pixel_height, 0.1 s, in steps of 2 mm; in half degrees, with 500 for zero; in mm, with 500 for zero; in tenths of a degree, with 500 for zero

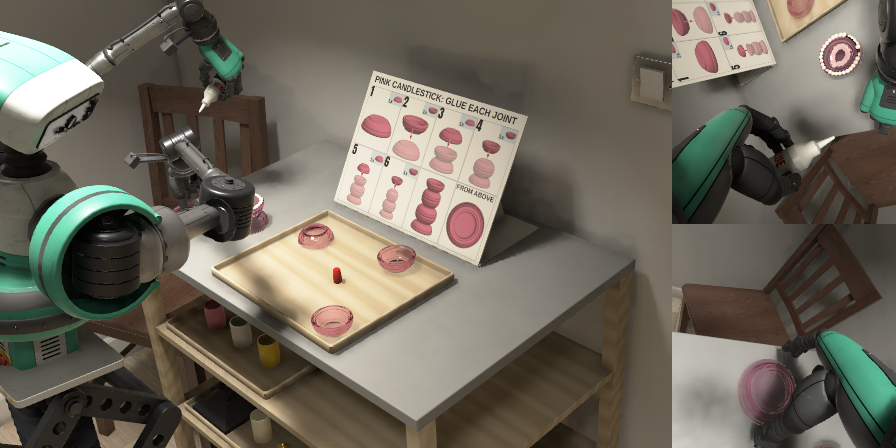R -424 946 1783, 0 100 0, -21 0 98, 96, tips 15 -12 123, 24 104 125, 6 106 125, -10 40 66, -21 39 59. L -327 713 1872, -33 77 54, -81 -53 27, 26, tips 15 -24 124, 24 -65 125, 6 -64 125, -10 -43 56, -22 -42 51. Base. Camera 1821, -5 50 87, 100 9 0

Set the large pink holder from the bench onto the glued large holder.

R185212429500500500500t500500500i500501500m500500500r500500500l500500500 L215088554500500500485t502481495i498511496m500509497r500500500l500500500 B500500500
